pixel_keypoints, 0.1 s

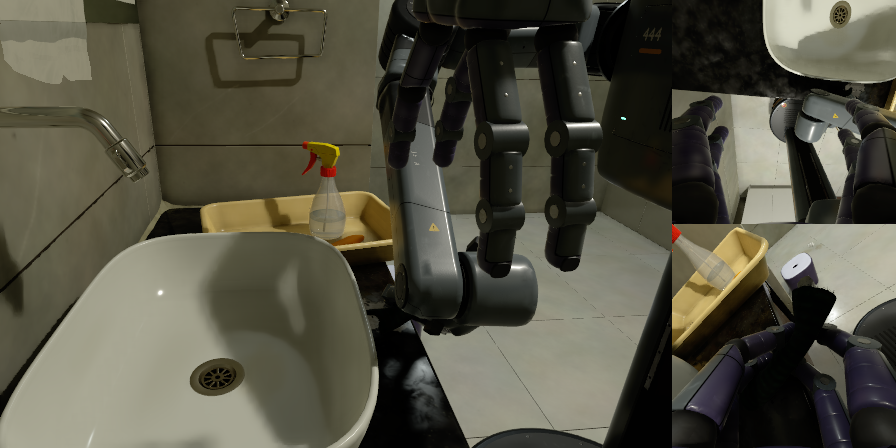R 137 128 753, -12 22 97, 85 52 -1, 0, tips 22 8 171, 22 27 173, -22 -4 172, -22 -23 174. L 95 -27 341, -3 89 45, -20 -45 87, 151, tips 22 88 176, 22 -88 176, -22 -88 176, -22 88 176. Camera 446, 3 -92 -39

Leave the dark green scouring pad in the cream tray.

R607616476575618479585628479t500513492i500476491m500473482r500528487 L656181500
